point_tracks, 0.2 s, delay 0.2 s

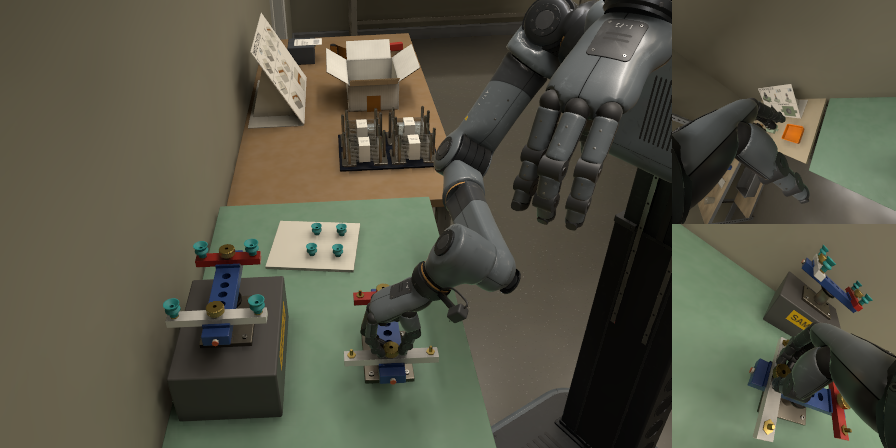R 93 207 1025, 5 82 57, -99 -4 16, 18, tips 16 29 123, 25 64 124, 6 63 124, -14 43 56. L 204 -46 545, 4 82 57, 65 -46 61, 96, tips 17 13 122, 29 -106 123, 6 -107 125, -18 -107 121. Base. Camera 875, -4 -81 -58
0: (390.3, 292.2, 0.957)
1: (401.7, 347.1, 1.022)
2: (379.2, 345.4, 1.028)
3: (0.016, 0.029, 0.123)
4: (0.025, 0.064, 0.124)
5: (0.006, 0.063, 0.124)
6: (-0.014, 0.043, 0.056)
10: (590.4, 37.8, 0.476)
11: (589.9, 146.4, 0.580)
12: (534.7, 199.6, 0.510)
13: (0.017, 0.013, 0.122)
14: (0.029, -0.106, 0.123)
15: (0.006, -0.107, 0.125)
16: (-0.018, -0.107, 0.121)
base: (0.000, 0.000, 0.000)

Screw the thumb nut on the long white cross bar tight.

0: (390.4, 292.3, 0.955)
1: (397.4, 347.1, 1.022)
2: (383.8, 345.8, 1.026)
3: (0.021, 0.058, 0.112)
4: (0.024, 0.049, 0.119)
5: (0.006, 0.047, 0.117)
10: (590.5, 38.9, 0.476)
11: (589.9, 147.2, 0.580)
12: (534.7, 200.7, 0.510)
